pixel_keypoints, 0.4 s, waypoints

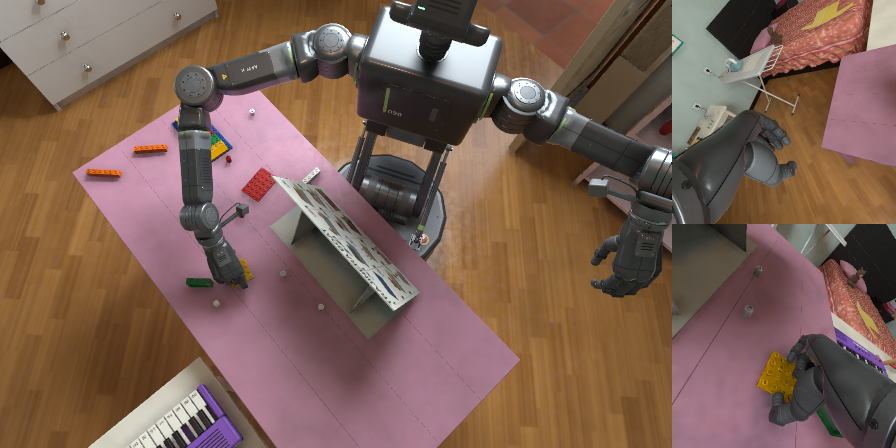R -270 133 1247, -2 36 93, 48 82 -31, 33, tips 16 14 109, 16 80 110, 6 43 74, -10 40 66, -21 39 60. L 495 90 855, -3 36 93, 8 -93 36, 26, tips 15 -26 124, 21 -67 126, 4 -67 125, -12 -68 122, -28 -70 109. Base. Camera 1223, 3 -37 -93

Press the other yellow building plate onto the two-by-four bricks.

R394553504399560502406582504t500502498i501498498m500500499r500500500l500500500 L801539499758551499761586499t500500500i500499500m500500500r500499500l500500500 B500500500
